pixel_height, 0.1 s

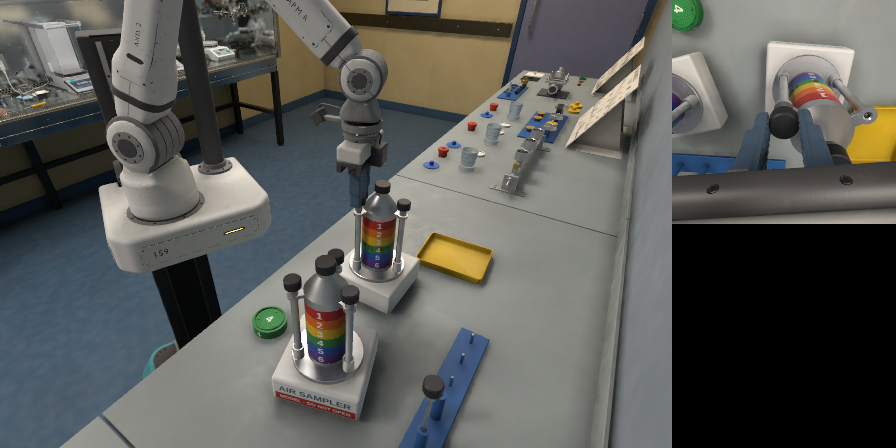R 43 369 642, 0 100 0, 42 0 91, 25. Base. Camera 613, 0 56 83, 100 0 0

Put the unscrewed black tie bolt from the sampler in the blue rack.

R359184270500500500495 B500500500
